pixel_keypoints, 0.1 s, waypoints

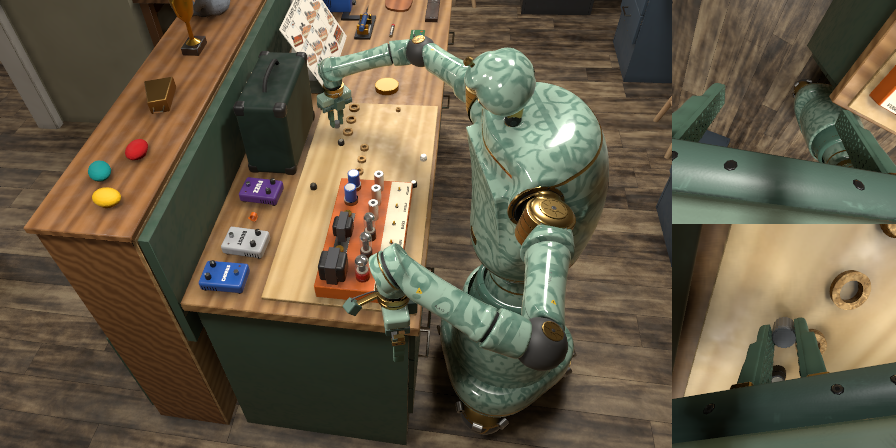R 2 -354 2014, 7 68 73, 87 -41 29, 22. L 120 222 1200, 8 68 73, -9 -72 68, 110. Base. Camera 2079, -8 -68 -73

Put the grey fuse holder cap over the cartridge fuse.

R499301465497349467505344467 L556607499552620499562699500 B500500500
